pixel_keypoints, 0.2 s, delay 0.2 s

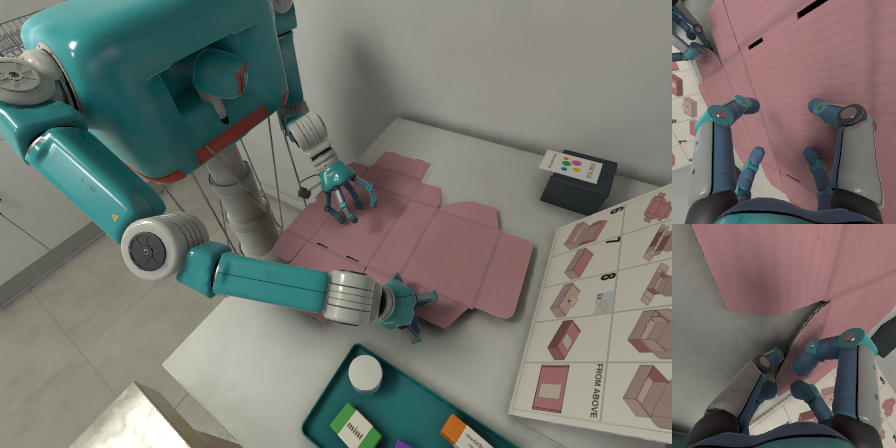R 153 164 618, 63 27 73, 75 -46 -48, 5, tips 0 0 123, 19 0 91, 0 19 91, -19 0 91. L 48 -30 755, 52 82 24, -83 41 37, 72, tips 0 43 123, 43 0 123, 0 -43 123, -43 0 123. Base. Camera 605, -11 -64 -76

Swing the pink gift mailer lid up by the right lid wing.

R545616500572626498582621502t500500501i500500500m500500500r500500500 L493416512503492511536468512i500500500m500500500r500500501
